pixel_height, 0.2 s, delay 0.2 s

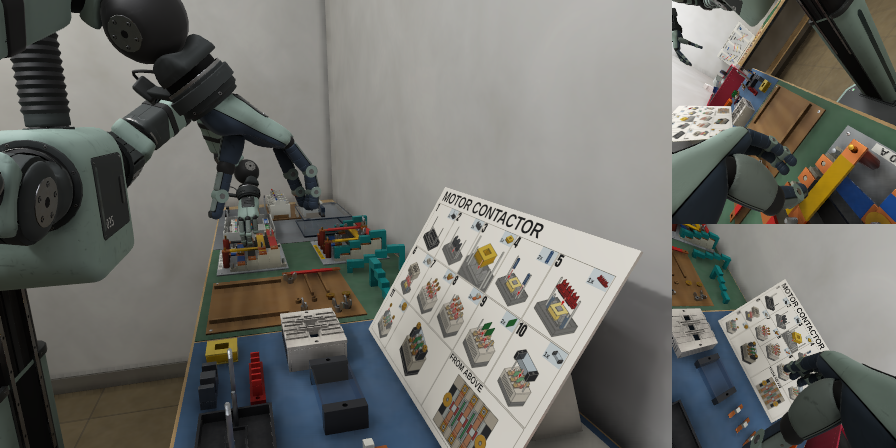R -83 90 480, 0 100 0, 89 0 46, 81, tips 13 -10 103, 18 89 104, 3 90 105, -11 90 102. L -250 318 1176, 3 100 -2, -15 3 99, 20, tips 12 -23 104, 20 -55 105, 5 -55 105, -9 -34 53. Base. Camera 394, -1 23 97, 100 4 0

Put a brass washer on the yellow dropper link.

R263204304500500500500 L268247074499498501501t500500500i500500500m500500500r500500502 B500500500
